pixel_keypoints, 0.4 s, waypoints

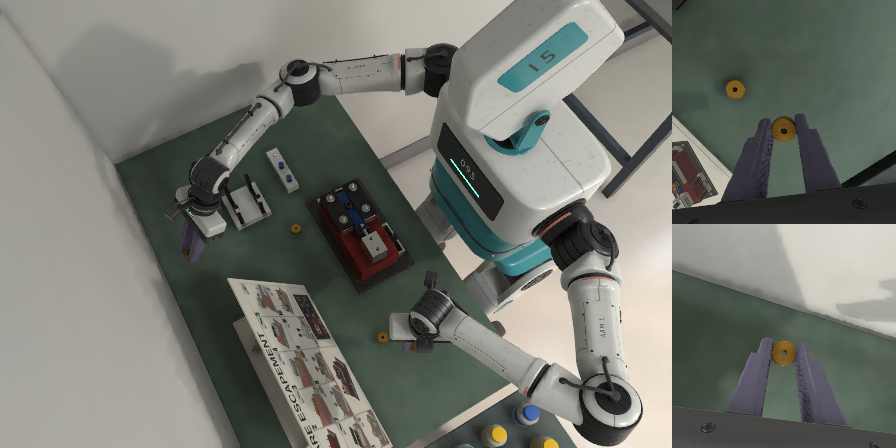R -343 67 1294, -35 64 69, -63 -70 34, 25. L 170 263 1202, 0 43 90, 100 2 -1, 25. Base. Camera 2118, -1 -42 -91

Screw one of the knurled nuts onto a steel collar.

R366468492365528493358522485 L580622477579647479569646479 B500500500
